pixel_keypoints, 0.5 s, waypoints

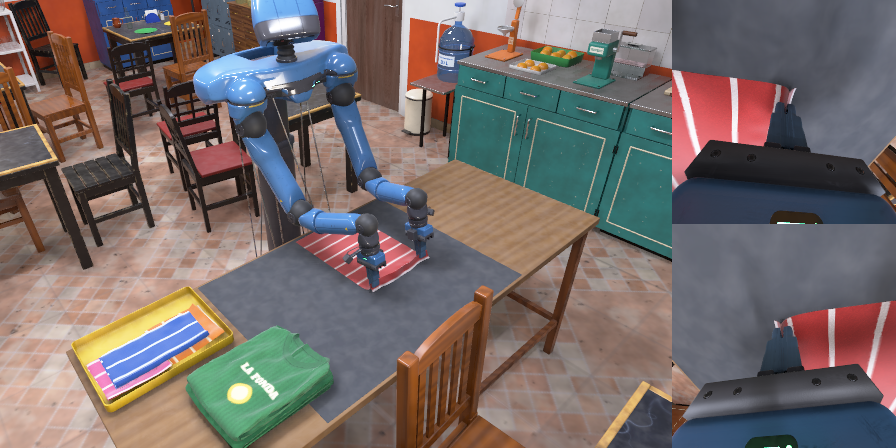R 131 201 1744, 14 89 44, -64 -26 73, 3. L 314 109 1871, 15 88 44, 64 26 -73, 2. Base. Camera 1981, -3 -83 -56

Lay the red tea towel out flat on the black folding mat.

R537552499539594508537592503 L585509498585550507583548502 B500500500
